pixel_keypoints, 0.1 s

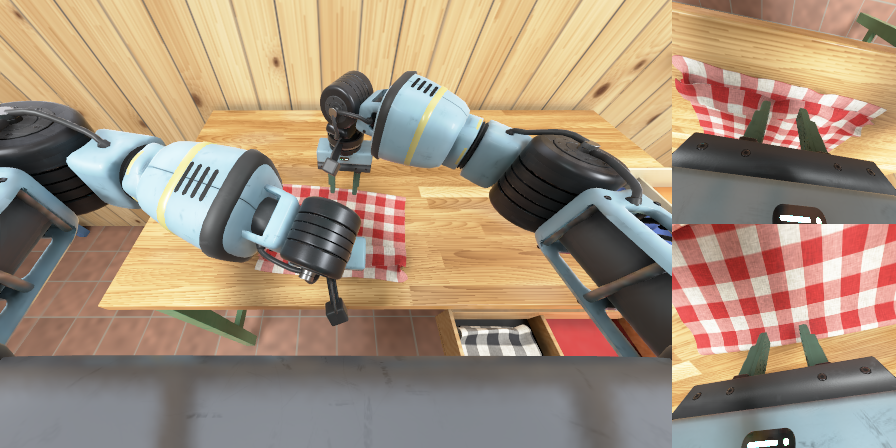R 19 -88 547, 0 58 82, -99 -8 6, 42. L -9 70 441, 3 26 96, -100 -5 4, 38. Base. Head 0 55. Camera 1247, 0 -57 -82

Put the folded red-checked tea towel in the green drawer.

R506381505517445505492443504 L492540501482550502511555500 B500500500
